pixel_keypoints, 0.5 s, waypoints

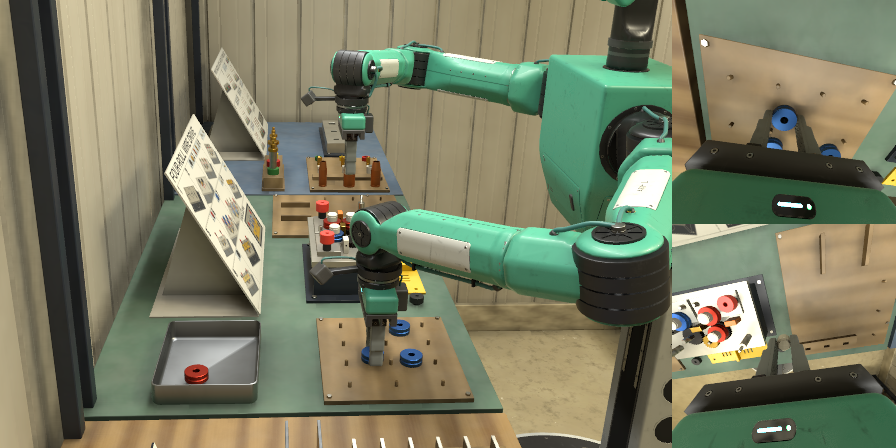R 30 -122 1621, -2 93 36, -7 -36 93, 19. L 60 200 1198, -3 93 36, -7 -36 93, 34. Base. Camera 633, 3 -93 -36

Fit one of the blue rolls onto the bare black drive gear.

R514330500514415505512411495 L541568494536667482538677508 B500500500
